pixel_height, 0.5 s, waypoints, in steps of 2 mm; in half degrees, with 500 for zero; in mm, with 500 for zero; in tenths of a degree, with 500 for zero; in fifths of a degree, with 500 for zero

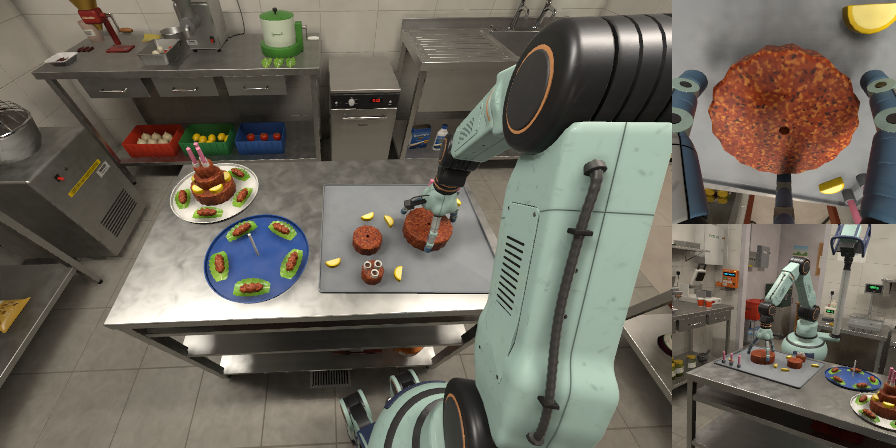R 267 593 468, 0 100 0, 22 0 98, 142, tips 0 -82 146, 71 41 147, -71 41 147. Base. Head -20 52. Camera 1497, 0 78 62, 100 0 0

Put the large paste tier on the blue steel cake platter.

R427224452500500500474t500513500i491495500m510495500 B500500500
